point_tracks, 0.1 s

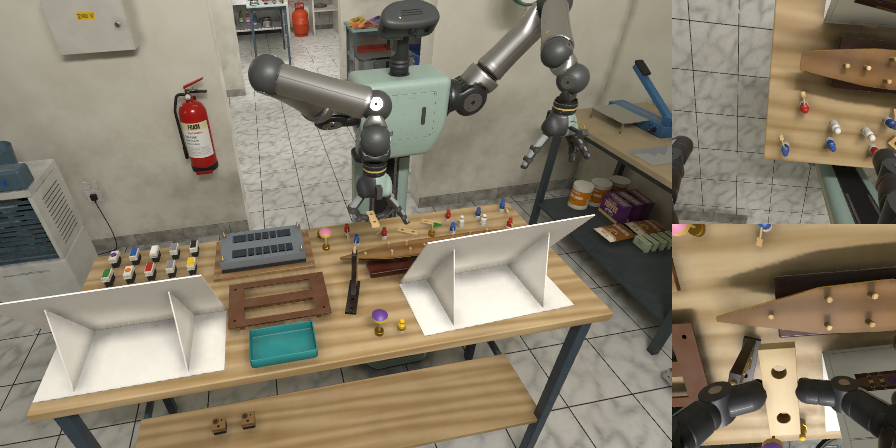R 100 -11 1146, 3 81 58, 98 -13 13, 18, tips 0 -21 128, 23 82 143, 0 15 130, -23 86 141. L 618 -185 1228, 3 81 58, -98 14 -15, 126, tips 0 76 145, 23 -102 129, 0 -74 147, -23 -102 129. Base. Camera 850, -3 -81 -58
0: (373.0, 180.4, 1.076)
1: (365.2, 219.9, 1.144)
2: (378.8, 218.2, 1.149)
3: (0.000, -0.021, 0.128)
4: (0.023, 0.082, 0.143)
5: (0.000, 0.015, 0.130)
6: (-0.023, 0.086, 0.141)
10: (559.6, 119.9, 1.158)
11: (525.2, 162.5, 1.217)
12: (570.8, 156.3, 1.238)
13: (0.000, 0.076, 0.145)
14: (0.023, -0.102, 0.129)
15: (0.000, -0.074, 0.147)
16: (-0.023, -0.102, 0.129)
base: (0.000, 0.000, 0.000)

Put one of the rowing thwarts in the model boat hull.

0: (381.2, 181.4, 1.095)
1: (375.8, 219.9, 1.164)
2: (383.9, 218.8, 1.167)
3: (0.000, -0.018, 0.127)
4: (0.023, 0.082, 0.144)
5: (0.000, 0.010, 0.128)
6: (-0.023, 0.087, 0.141)
10: (559.5, 119.8, 1.158)
11: (525.1, 162.4, 1.217)
12: (570.7, 156.2, 1.238)
14: (0.023, -0.103, 0.129)
16: (-0.023, -0.103, 0.129)
